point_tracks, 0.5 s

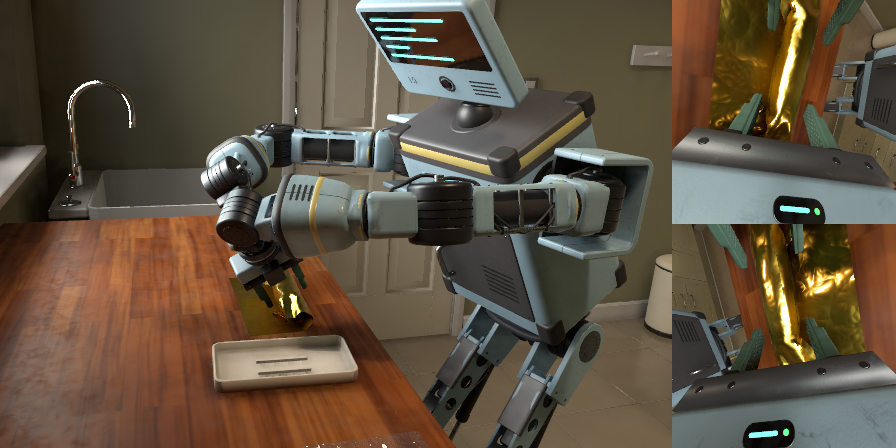R -119 91 1260, 49 87 -5, -87 48 -10, 59. L -93 121 1163, 26 63 73, 87 -48 10, 59. Camera 495, 4 -96 -29
0: (245.0, 216.1, 1.265)
1: (291.9, 259.3, 1.263)
2: (256.8, 278.9, 1.256)
10: (260.7, 250.1, 1.075)
11: (302.8, 279.1, 1.167)
12: (264.4, 300.3, 1.159)

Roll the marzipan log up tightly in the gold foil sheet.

0: (264.1, 207.1, 1.271)
1: (296.7, 261.6, 1.268)
2: (257.8, 270.4, 1.251)
10: (283.0, 239.4, 1.081)
11: (307.8, 281.6, 1.172)
12: (265.4, 291.2, 1.155)
